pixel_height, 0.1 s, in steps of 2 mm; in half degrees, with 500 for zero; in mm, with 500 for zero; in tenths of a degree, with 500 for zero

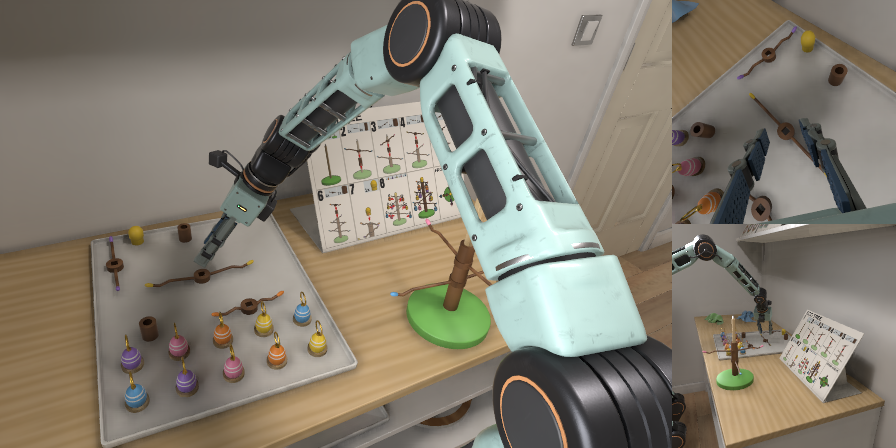R -202 579 731, -53 85 4, 9 1 100, 48. Base. Camera 1424, 4 57 82, 100 -7 0

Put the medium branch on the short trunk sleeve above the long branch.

R209246423500500500500 B500500500
